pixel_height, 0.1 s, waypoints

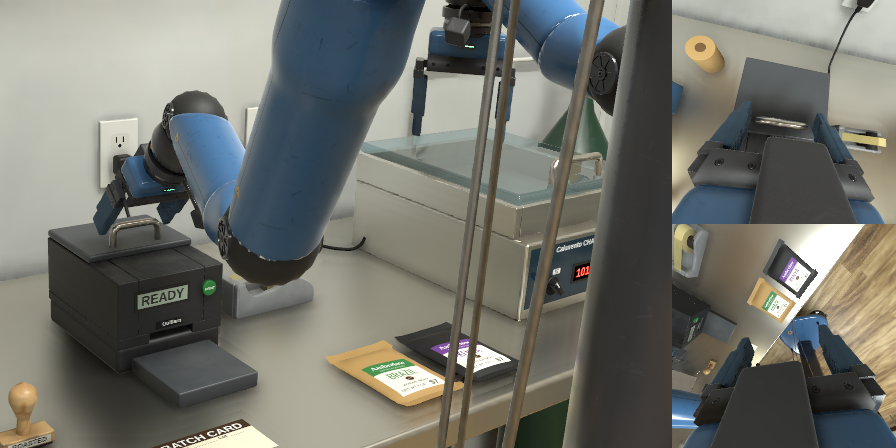R 175 273 1276, 0 100 0, 100 0 -10, 94. L -249 441 1342, -43 74 52, 77 0 64, 88. Camera 620, 2 31 95, 100 -7 0

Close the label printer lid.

R458127348 L153180243498500499506
